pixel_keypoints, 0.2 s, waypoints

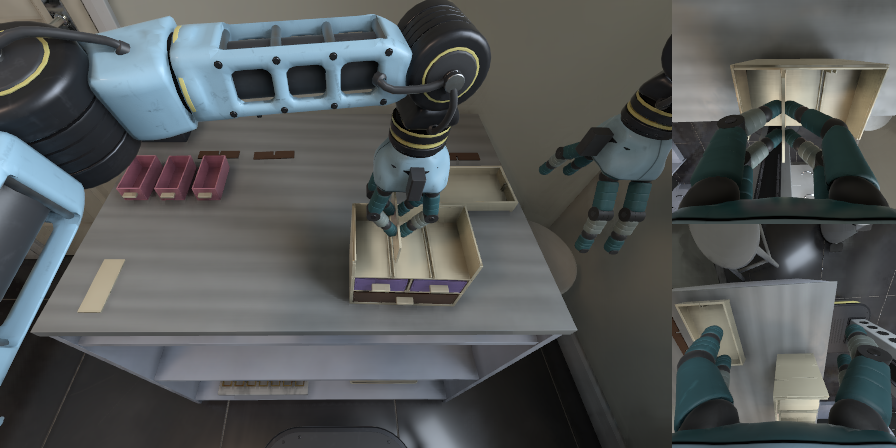R 343 -30 457, 0 60 80, -5 80 -60, 112, tips 19 -71 129, 19 71 129, -19 71 129, -19 -71 129. L 85 -8 445, 0 60 80, 100 3 -3, 0, tips 18 6 131, 19 -8 131, -19 -7 131, -19 6 131. Base. Head 0 53. Camera 524, 0 -60 -80

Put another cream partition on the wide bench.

R800364500t500500500i500501499m500500500r500499499 L578378477t500489495i500519490m500518490r500483491 B500500500
